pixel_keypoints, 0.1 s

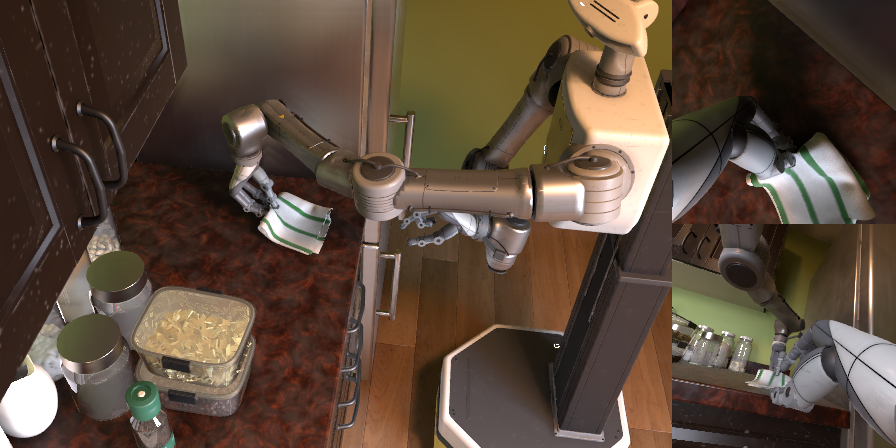R 164 19 1639, -90 41 18, -44 -81 -37, 15, tips 15 29 134, 16 73 136, 7 47 80, -11 43 71. L -153 -43 1707, 59 69 42, 76 -29 -58, 0, tips 17 -41 134, 26 -53 135, 6 -53 136, -11 -51 132. Camera 2099, 1 -73 -69

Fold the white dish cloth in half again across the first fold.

R621479500576523501568500499t500500500i500500500m500500500r500500500 L396419506432472506426476506t506457475i491526486m499515491r500499500
